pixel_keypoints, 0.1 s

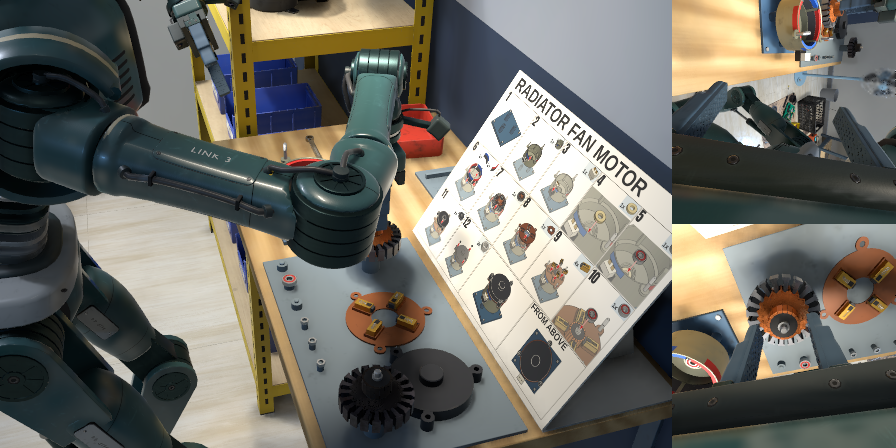R 53 -18 1073, -1 83 56, 27 54 -79, 46. L -206 -257 1290, 40 89 -23, -4 -23 -97, 110. Base. Camera 711, 1 -82 -57

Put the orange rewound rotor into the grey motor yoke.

R538374503528466503542503504 B500500500
